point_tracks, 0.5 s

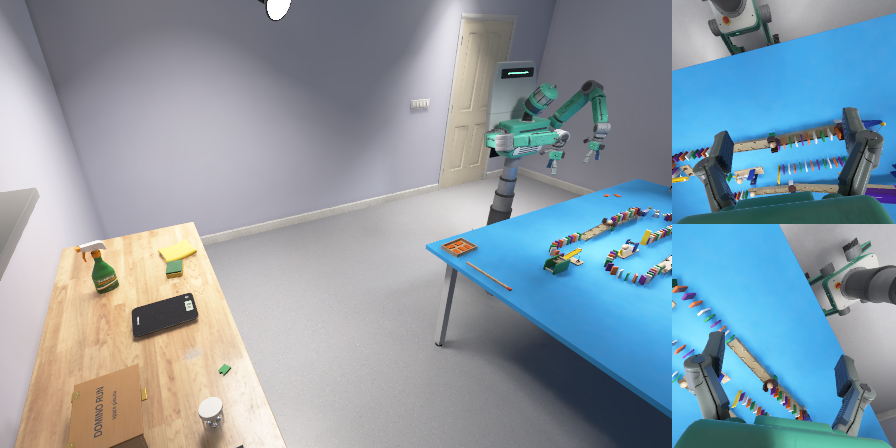R 1328 -327 2257, 0 88 47, 30 -45 84, 116. L 1698 -418 2430, 0 89 46, 88 -22 42, 115. Base. Camera 1103, 0 -89 -46
0: (555.0, 151.2, 2.201)
1: (551.8, 173.8, 2.200)
2: (547.4, 166.7, 2.314)
10: (595.8, 142.5, 2.374)
11: (595.8, 158.8, 2.458)
12: (583.9, 161.9, 2.402)
base: (0.000, 0.000, 0.000)

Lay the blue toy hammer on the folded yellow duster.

0: (555.0, 151.1, 2.202)
1: (551.8, 173.7, 2.200)
2: (547.5, 166.6, 2.315)
10: (595.8, 142.5, 2.375)
11: (595.9, 158.8, 2.459)
12: (583.9, 161.8, 2.403)
base: (0.045, 0.114, 0.000)
